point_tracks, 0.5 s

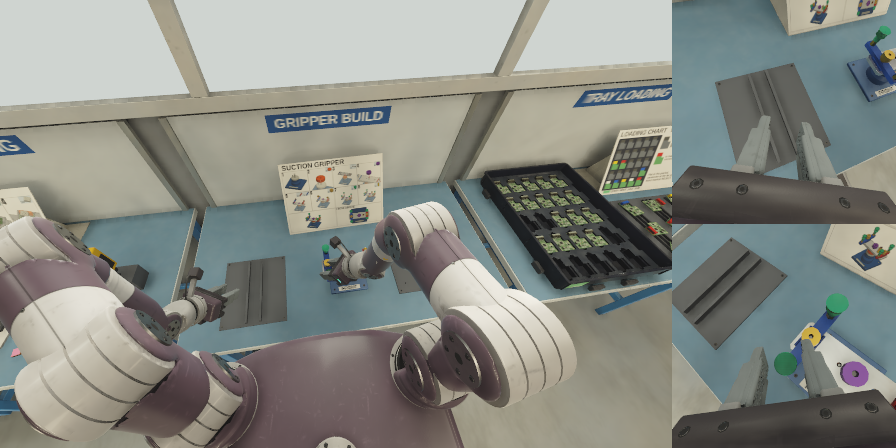R -24 149 817, -53 22 82, 52 -68 52, 40. L -312 198 730, 22 -4 97, 94 28 -20, 32. Base. Camera 901, 0 -60 -80
0: (349.1, 265.9, 0.719)
1: (322.8, 276.0, 0.802)
2: (332.5, 261.7, 0.833)
10: (196.3, 306.2, 0.613)
11: (235.4, 294.1, 0.724)
12: (220.2, 288.1, 0.735)
base: (0.000, 0.000, 0.000)

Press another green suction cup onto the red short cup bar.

0: (373.8, 265.1, 0.700)
1: (345.2, 270.3, 0.792)
2: (357.4, 258.0, 0.819)
10: (196.2, 306.4, 0.612)
11: (235.3, 294.3, 0.724)
12: (220.0, 288.2, 0.734)
